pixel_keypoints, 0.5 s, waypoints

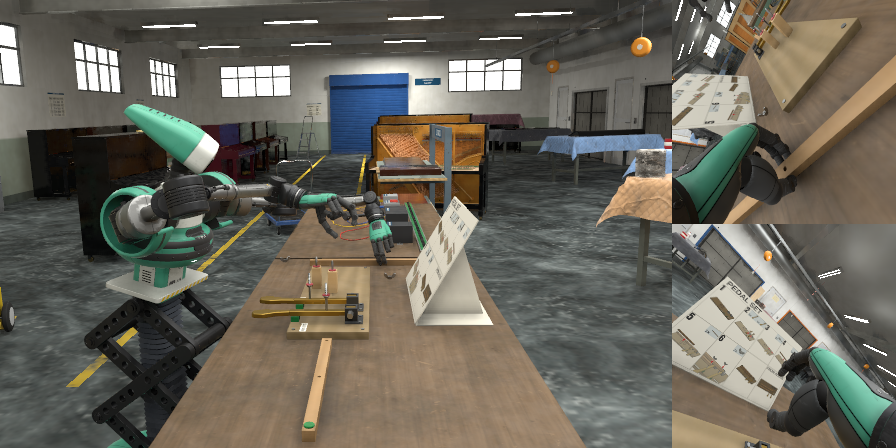R 21 10 1666, 54 84 -9, 80 -54 -28, 50, tips 15 15 124, 24 79 126, 6 80 125, -10 40 65, -21 39 59. L 161 125 2103, 28 95 15, 8 -18 98, 19, tips 15 -29 124, 24 -62 125, 6 -62 126, -10 -40 66, -21 -39 59. Base. Camera 1376, -2 -98 -18

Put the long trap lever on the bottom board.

R483445469492513480516493478t500499500i500501500m500499500r500500500l500500501 L536494498545542494545544502t504466486i498515494m499517492r500500495l501499495 B500500500
